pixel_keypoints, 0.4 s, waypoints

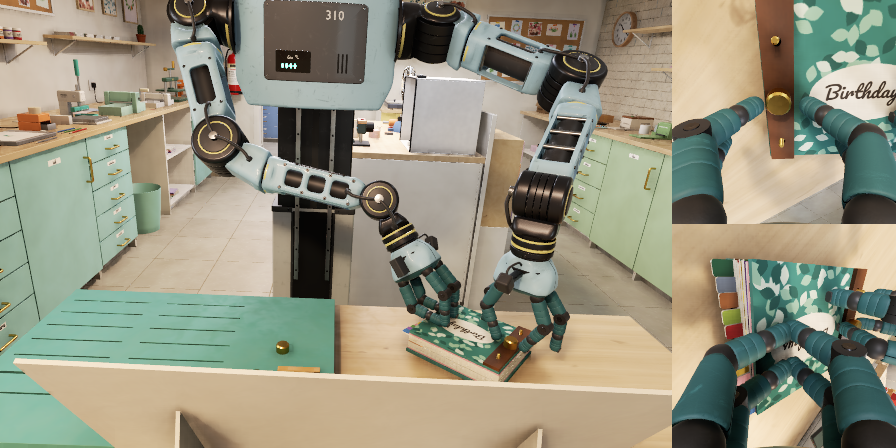R 181 154 773, 47 87 -10, 64 -42 -64, 0, tips 18 0 127, 19 7 132, -19 8 133, -19 1 128. L 279 169 716, -4 94 34, -72 -26 64, 27, tips 19 20 131, 19 -24 131, -19 -56 131, -19 56 131. Base. Camera 441, 4 -94 -33

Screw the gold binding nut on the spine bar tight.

R571543500599640503611634498t500516490i500464473m500462472r500527480 L688554499656652491691665508t500500500i500500500m500500500r500500500 B500500500
